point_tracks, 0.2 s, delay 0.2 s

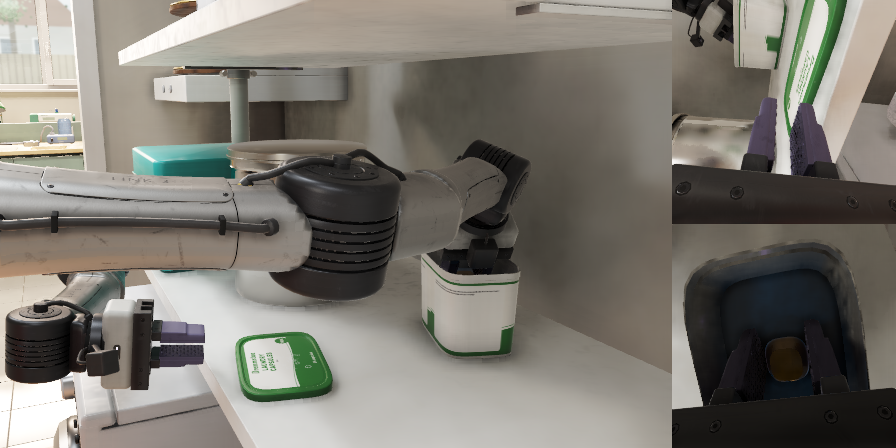R 180 66 889, -6 72 69, 99 -2 11, 35. L -172 146 765, 97 5 24, -10 98 18, 16. Base. Camera 340, 0 -98 -21
0: (481.3, 207.3, 0.806)
1: (443.8, 270.7, 0.886)
2: (481.6, 269.5, 0.892)
10: (88.2, 342.3, 0.737)
11: (192.3, 356.8, 0.769)
12: (194.0, 329.1, 0.762)
base: (0.000, 0.000, 0.000)

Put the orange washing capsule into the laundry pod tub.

0: (481.2, 207.2, 0.807)
1: (439.0, 270.7, 0.886)
2: (486.2, 269.2, 0.893)
10: (88.4, 342.3, 0.737)
11: (192.5, 356.8, 0.769)
12: (194.1, 329.1, 0.762)
